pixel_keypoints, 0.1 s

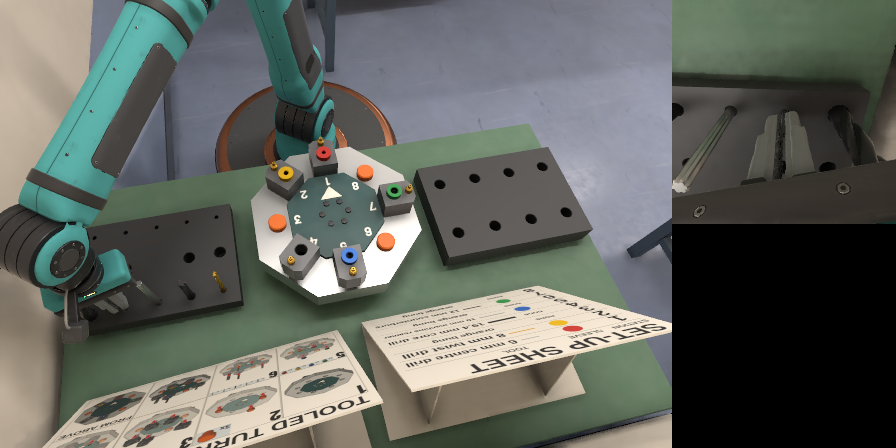R -360 130 725, -2 47 88, -89 39 -23, 5. Camera 777, 3 -47 -88

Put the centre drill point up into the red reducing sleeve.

R246577500287613499276621501
